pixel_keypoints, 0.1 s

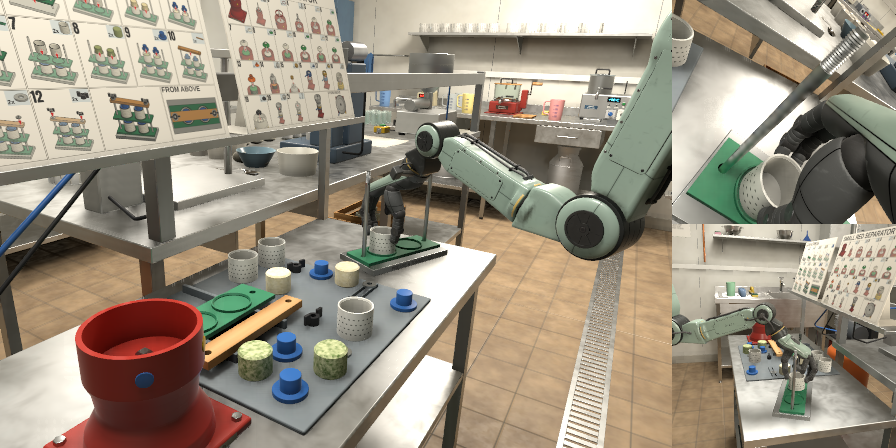R 108 18 1131, -2 94 33, -60 -28 75, 52, tips 20 19 148, 31 90 150, 8 90 150, -13 51 68. Base. Camera 442, 4 -95 -31

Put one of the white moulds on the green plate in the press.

R548435499554516504537505494t501508499i500496500m500495499r500501500 B500500500
